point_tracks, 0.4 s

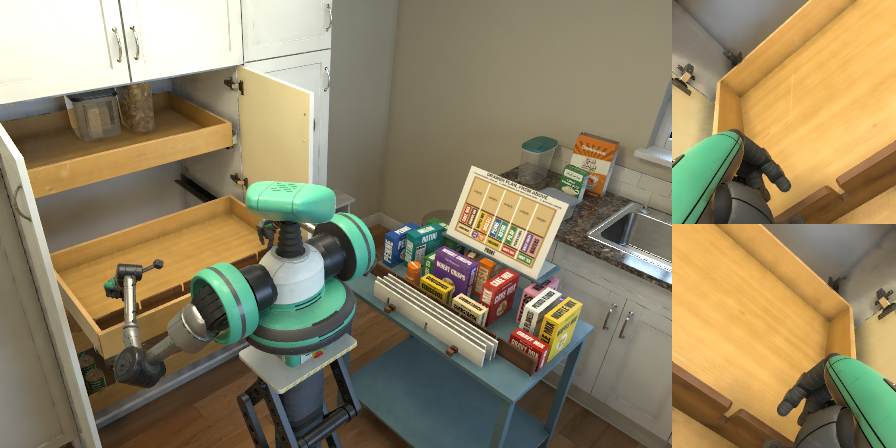R -273 79 2134, -7 84 54, -66 -45 60, 13, tips 15 27 124, 15 67 126, 7 43 74, -10 40 66, -22 39 59. L -691 255 1804, -9 84 54, 67 45 -59, 13, tips 15 -27 124, 15 -67 125, 7 -43 74, -10 -40 66, -22 -39 59. Base. Camera 2153, 4 -86 -50
0: (265.0, 217.3, 2.068)
1: (267.5, 245.2, 2.124)
2: (262.5, 241.2, 2.144)
3: (0.015, 0.027, 0.124)
4: (0.015, 0.067, 0.126)
5: (0.007, 0.043, 0.074)
6: (-0.010, 0.040, 0.066)
7: (-0.022, 0.039, 0.059)
10: (120.8, 271.7, 1.740)
11: (127.6, 303.1, 1.795)
12: (123.1, 297.8, 1.814)
13: (0.015, -0.027, 0.124)
14: (0.015, -0.067, 0.125)
15: (0.007, -0.043, 0.074)
16: (-0.010, -0.040, 0.066)
17: (-0.022, -0.039, 0.059)
base: (0.000, 0.000, 0.000)

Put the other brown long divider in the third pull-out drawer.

0: (270.1, 212.7, 1.992)
1: (271.4, 240.9, 2.053)
2: (266.2, 236.4, 2.071)
3: (0.015, 0.026, 0.124)
7: (-0.021, 0.040, 0.059)
10: (128.5, 266.2, 1.686)
11: (135.9, 299.2, 1.738)
12: (131.2, 294.1, 1.758)
14: (0.015, -0.066, 0.125)
15: (0.007, -0.044, 0.074)
16: (-0.010, -0.041, 0.066)
17: (-0.021, -0.040, 0.059)
